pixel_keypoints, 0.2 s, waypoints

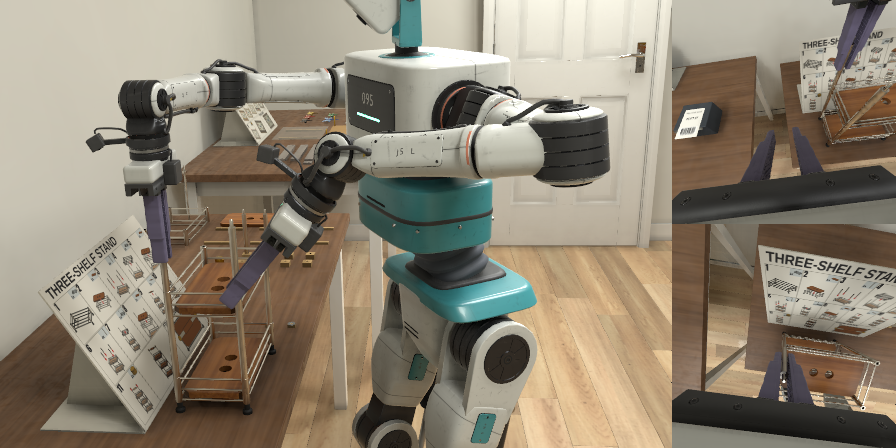R -293 49 1262, 4 95 31, 10 -31 94, 11. L -149 99 1092, -61 73 30, 10 -31 95, 32. Base. Camera 729, -4 -95 -31

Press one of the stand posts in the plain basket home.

R318438499325543503328537495 L446510499402589500394610500 B500500500
